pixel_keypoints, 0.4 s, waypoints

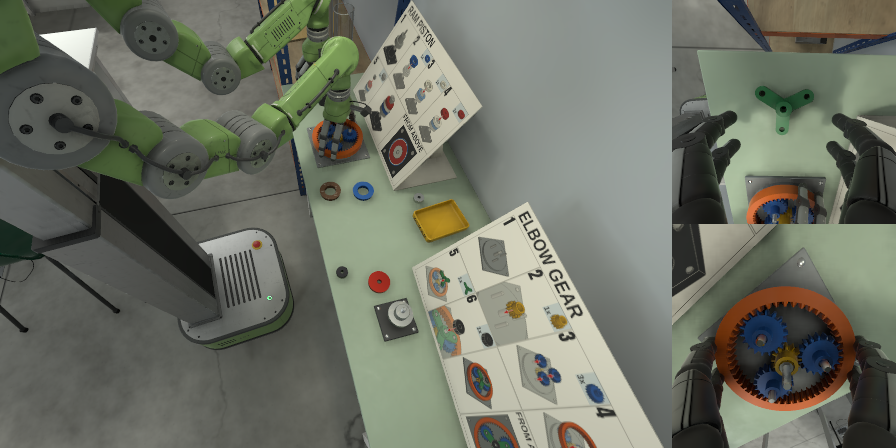R 5 -261 932, -1 47 88, -36 82 -44, 126, tips 21 -78 145, 18 81 143, -18 80 143, -18 -78 144. L -51 -450 997, -1 47 88, 97 -21 12, 106, tips 18 61 147, 18 -61 147, -18 -61 147, -18 61 147. Base. Camera 727, 1 -47 -88

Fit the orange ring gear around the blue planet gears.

R501320500509344500492395500t498488491i500510493m500513491r500488492 L481234500498285498468292501t500490500i500518500m500518500r500482500 B500500500
